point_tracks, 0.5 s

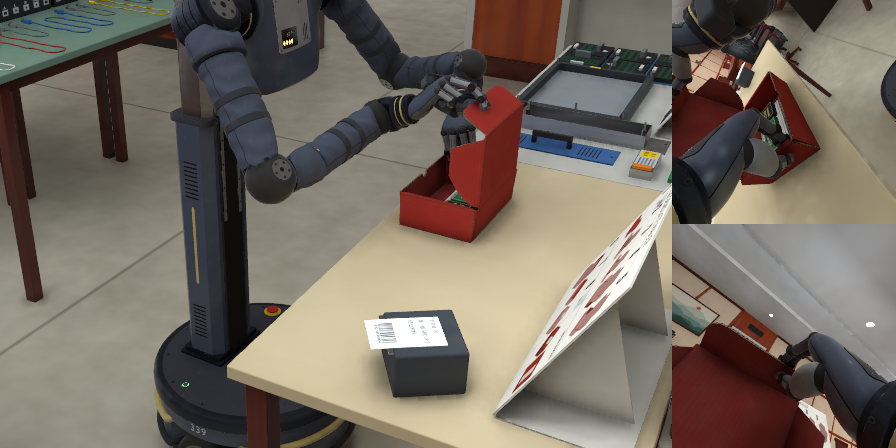R 279 -222 1699, 84 44 -31, 22 -80 -55, 0, tips 16 44 122, 24 56 125, 8 55 126, -10 42 57, -22 42 51. L 270 -134 1931, 18 94 27, 48 -33 81, 3, tips 13 -35 124, 23 -53 126, 8 -54 125, -10 -41 57, -22 -41 52. Base. Camera 1624, 1 -89 -46
0: (425.3, 83.5, 1.736)
1: (478.0, 112.5, 1.705)
2: (481.3, 103.4, 1.694)
3: (0.016, 0.044, 0.122)
4: (0.024, 0.056, 0.125)
5: (0.008, 0.055, 0.126)
6: (-0.010, 0.042, 0.057)
7: (-0.022, 0.042, 0.051)
10: (450.0, 108.4, 1.898)
11: (459.9, 160.6, 1.941)
12: (456.0, 163.4, 1.922)
13: (0.013, -0.035, 0.124)
14: (0.023, -0.053, 0.126)
15: (0.008, -0.054, 0.125)
16: (-0.010, -0.041, 0.057)
17: (-0.022, -0.041, 0.052)
base: (0.000, 0.000, 0.000)

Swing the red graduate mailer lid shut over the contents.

0: (425.7, 117.9, 1.766)
1: (480.8, 137.7, 1.723)
2: (482.4, 128.3, 1.713)
3: (0.019, 0.068, 0.109)
4: (0.021, 0.041, 0.118)
5: (0.005, 0.034, 0.113)
6: (-0.010, 0.043, 0.056)
10: (450.2, 110.1, 1.900)
11: (459.5, 162.4, 1.942)
12: (456.1, 164.9, 1.925)
13: (0.022, -0.071, 0.106)
14: (0.018, -0.034, 0.117)
15: (0.005, -0.037, 0.115)
16: (-0.010, -0.044, 0.055)
17: (-0.022, -0.042, 0.051)
